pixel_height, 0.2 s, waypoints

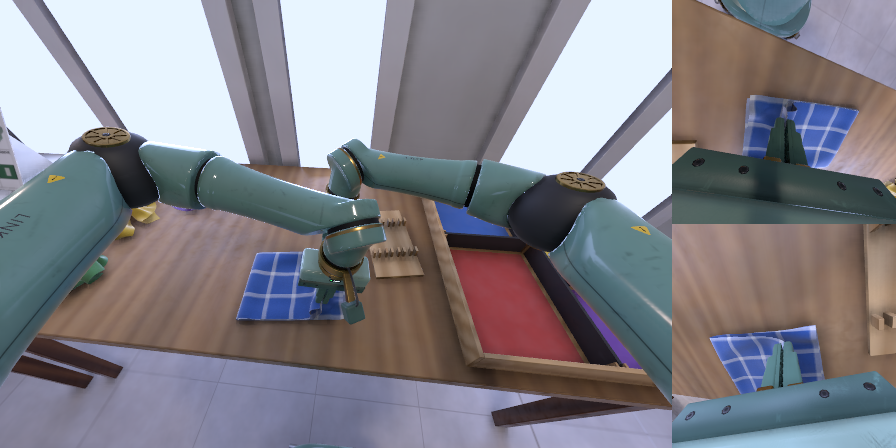R -21 418 361, -23 97 -2, 97 23 -2, 2. L -26 420 215, -24 97 2, -97 -24 0, 3. Base. Head 5 45. Camera 494, 0 71 71, 100 0 0

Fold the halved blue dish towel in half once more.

R332244057500501508498 L329300058501502508502 B500500500 E500500
